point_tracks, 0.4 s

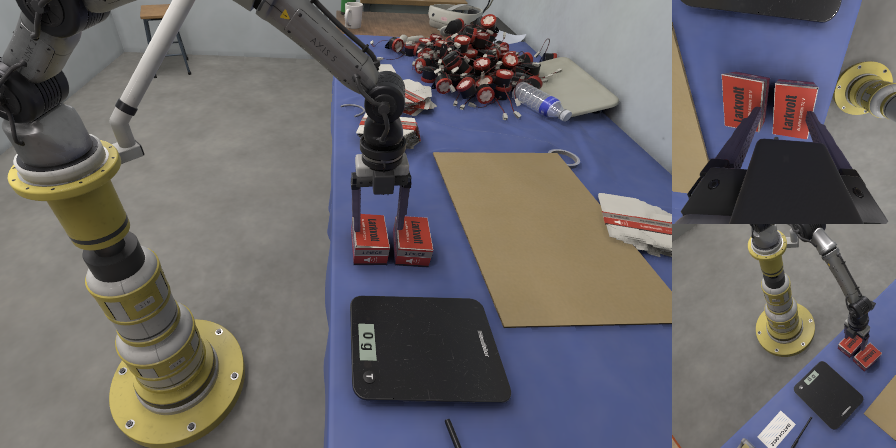R 77 -1 686, 4 73 68, -100 4 1, 66. Camera 1280, 4 -73 -68
0: (380.4, 167.5, 0.604)
1: (401.2, 221.4, 0.686)
2: (353.9, 223.3, 0.687)

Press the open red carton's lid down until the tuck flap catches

0: (380.0, 171.4, 0.610)
1: (400.6, 224.4, 0.691)
2: (353.7, 226.3, 0.692)
